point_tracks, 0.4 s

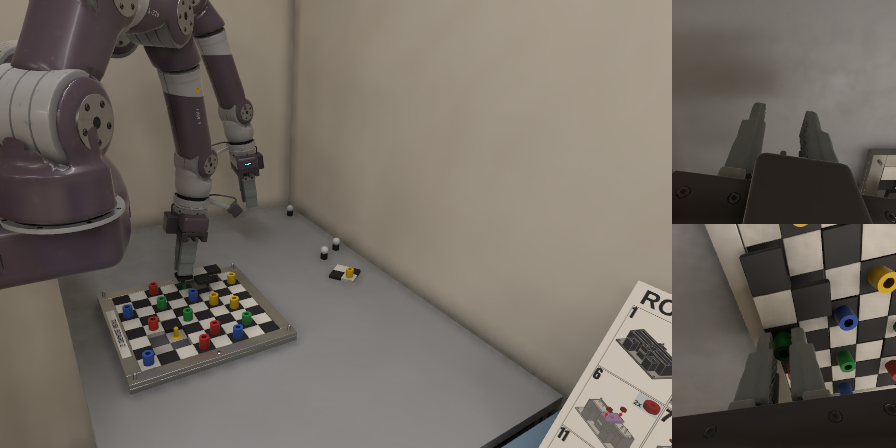R -310 86 959, -21 93 30, 53 36 -77, 16. L -220 -62 1198, 6 90 43, 40 38 -84, 34. Base. Camera 533, 7 -92 -39
0: (189.2, 210.1, 0.923)
1: (180.2, 261.8, 0.973)
2: (185.1, 269.4, 0.946)
10: (241.5, 152.9, 1.146)
11: (251.1, 202.1, 1.176)
12: (245.8, 195.0, 1.221)
base: (0.000, 0.000, 0.000)

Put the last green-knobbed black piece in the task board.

0: (188.9, 211.1, 0.924)
1: (180.9, 264.4, 0.967)
2: (183.7, 268.7, 0.952)
10: (241.5, 152.9, 1.146)
11: (251.1, 202.1, 1.175)
12: (245.8, 195.0, 1.221)
